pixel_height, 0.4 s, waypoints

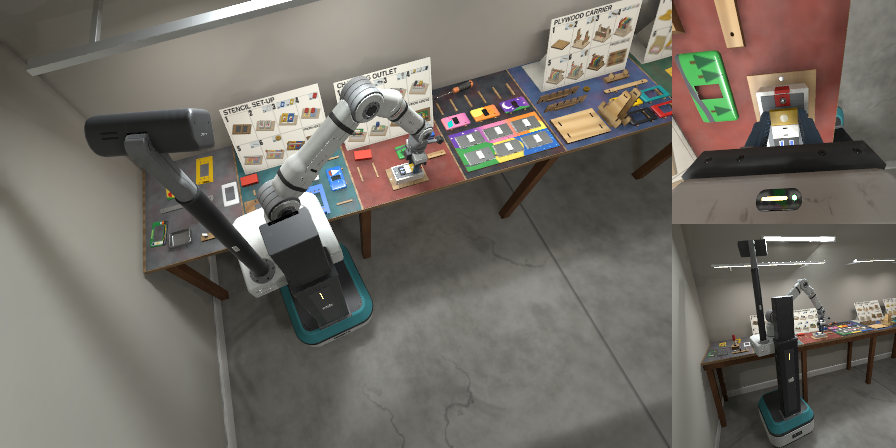R 218 1175 822, 0 100 0, 26 0 -97, 39. Base. Camera 1226, -8 90 43, 100 9 0

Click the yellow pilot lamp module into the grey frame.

R413165053500500500515 B500500500
